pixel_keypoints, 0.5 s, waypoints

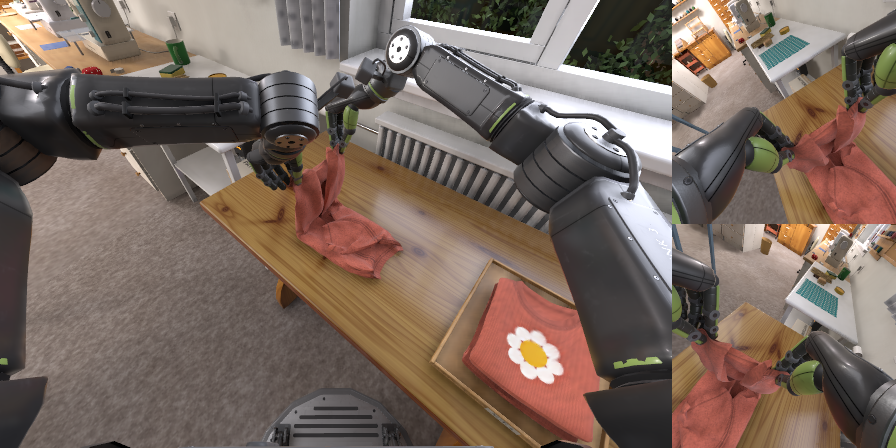R 4 -173 579, -14 77 62, -79 -47 40, 0, tips 12 39 125, 24 47 125, 2 51 128, -13 47 122, -28 49 109. L -84 -92 510, 16 53 84, 69 55 -47, 0, tips 16 -38 125, 22 -53 126, 4 -50 126, -13 -47 122, -28 -49 109. Base. Head 0 49. Camera 514, 0 -66 -75

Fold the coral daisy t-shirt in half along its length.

R521302477514393479506388480t505524490i495489495m502490495r500501500l500500500 L447362470470442476464435476t501479491i498516494m500506497r500500500l500499500 B518520500
